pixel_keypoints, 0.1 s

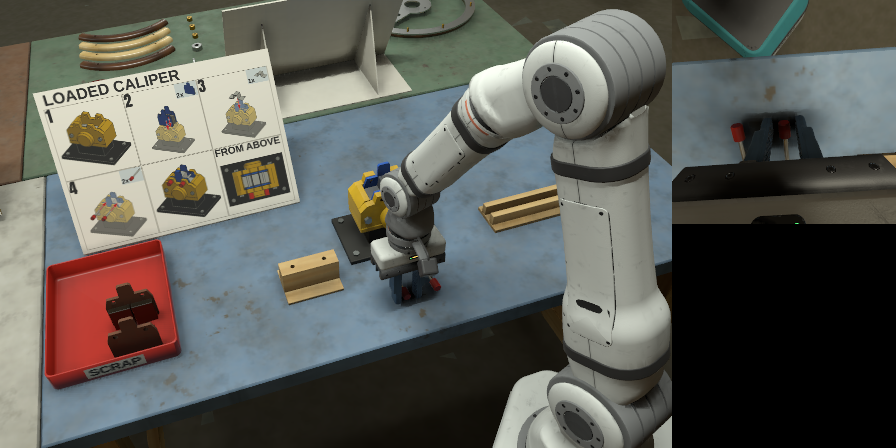R 120 117 1055, 5 75 66, -94 25 -21, 26. Base. Camera 1661, -4 -71 -70

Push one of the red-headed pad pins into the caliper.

R571524500575598497564604503 B500500500
